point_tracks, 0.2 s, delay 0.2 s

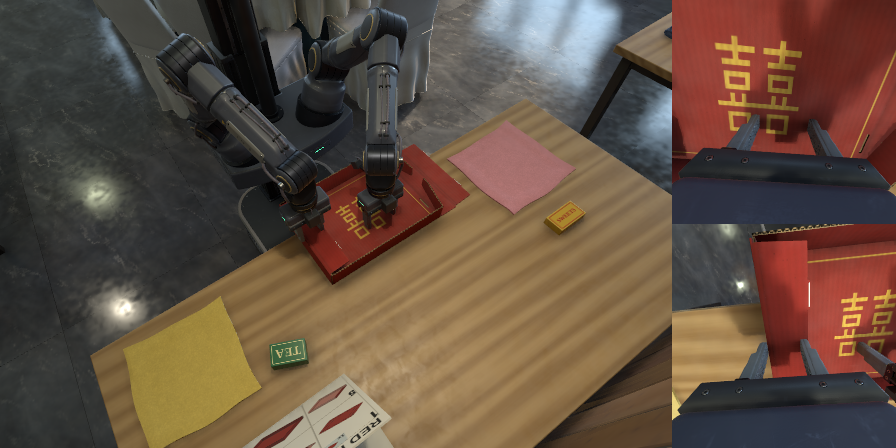R -63 17 1026, 8 55 83, 84 -49 24, 46. L 118 -19 1095, 8 55 83, 83 -50 25, 70. Base. Camera 1706, -8 -55 -83
0: (302.7, 201.5, 0.926)
1: (298.4, 236.5, 1.018)
2: (320.9, 223.4, 1.034)
10: (379.5, 188.1, 0.996)
11: (392.5, 207.9, 1.106)
12: (365.6, 224.3, 1.084)
base: (0.000, 0.000, 0.000)

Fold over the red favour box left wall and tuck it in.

0: (302.5, 201.9, 0.927)
1: (296.0, 238.1, 1.017)
2: (322.7, 222.6, 1.037)
10: (379.7, 191.1, 1.007)
11: (392.5, 210.2, 1.117)
12: (365.8, 226.6, 1.095)
